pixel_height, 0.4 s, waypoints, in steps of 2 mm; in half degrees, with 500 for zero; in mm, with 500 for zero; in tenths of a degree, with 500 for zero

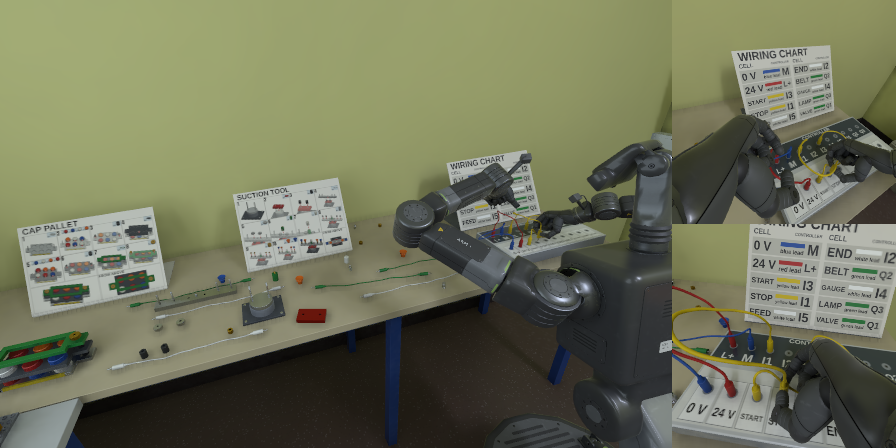R 704 640 1056, -54 84 -3, -12 -4 99, 2, tips 17 34 107, 19 56 109, 7 45 63, -10 43 56, -22 42 51. L 557 483 1008, 65 76 8, 12 0 -99, 11, tips 17 -28 106, 18 -66 108, 7 -43 75, -10 -40 66, -21 -39 59. Base. Camera 1496, -3 46 89, 100 6 0

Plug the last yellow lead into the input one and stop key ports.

R537236425500500500499t501508496i502491495m500500500r500500500l500500500 L510203506t500501500i500500500m500500500r500500500l500500499 B500500500
